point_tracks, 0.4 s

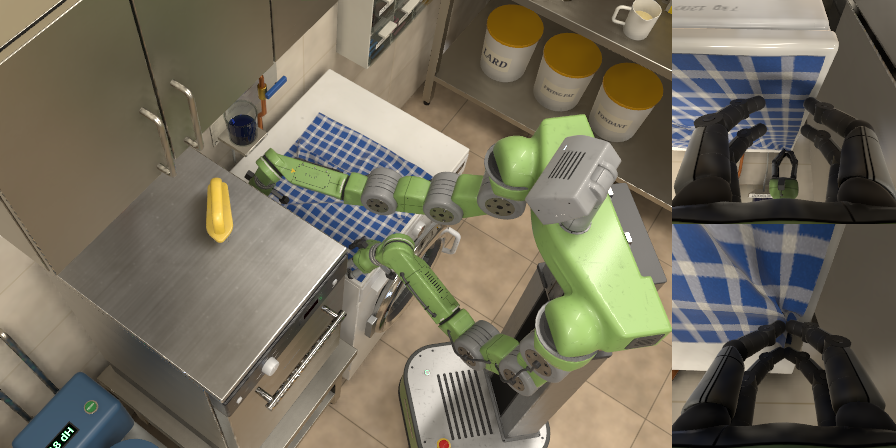R -247 -73 2263, -31 33 89, -48 75 -45, 0, tips 18 -5 148, 18 10 147, -18 5 148, -18 -5 148. L 41 99 2166, -47 11 87, -60 69 -41, 42, tips 18 29 147, 18 -29 146, -18 -29 147, -18 29 146. Camera 2802, 3 -50 -87
0: (260.9, 183.0, 2.157)
1: (253.5, 195.8, 2.268)
2: (249.9, 200.8, 2.259)
3: (0.018, -0.005, 0.148)
4: (0.018, 0.010, 0.147)
5: (-0.018, 0.005, 0.148)
6: (-0.018, -0.005, 0.148)
10: (371.0, 254.6, 2.061)
11: (342.8, 265.5, 2.153)
12: (355.7, 250.1, 2.179)
13: (0.018, 0.029, 0.147)
14: (0.018, -0.029, 0.146)
15: (-0.018, -0.029, 0.147)
16: (-0.018, 0.029, 0.146)

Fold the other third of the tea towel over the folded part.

0: (260.9, 183.2, 2.157)
1: (253.5, 195.9, 2.269)
2: (249.9, 200.9, 2.260)
3: (0.018, 0.008, 0.141)
4: (0.018, -0.008, 0.139)
5: (-0.018, -0.015, 0.138)
6: (-0.018, 0.015, 0.138)
10: (371.0, 255.1, 2.069)
11: (342.8, 266.0, 2.161)
12: (355.8, 250.5, 2.187)
14: (0.018, -0.029, 0.147)
15: (-0.018, -0.029, 0.146)
